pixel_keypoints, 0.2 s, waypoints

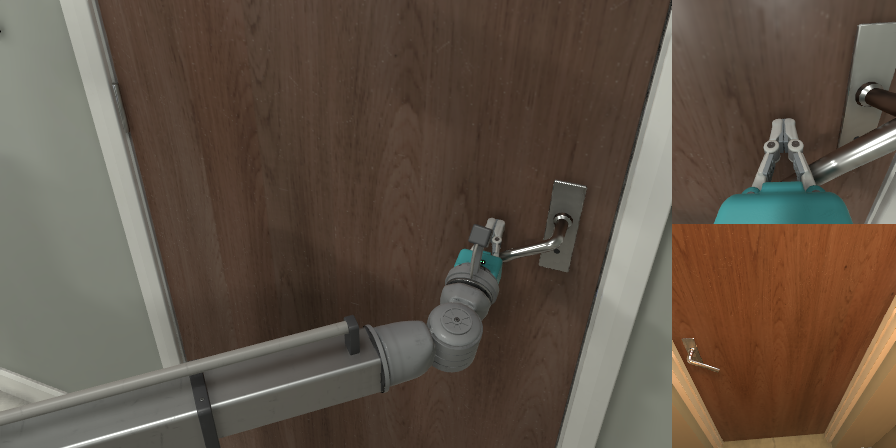R 223 5 1022, 41 -69 60, 91 23 -35, 0. Camera 1641, -4 -78 -63

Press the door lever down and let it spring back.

R632600501650502500664507500
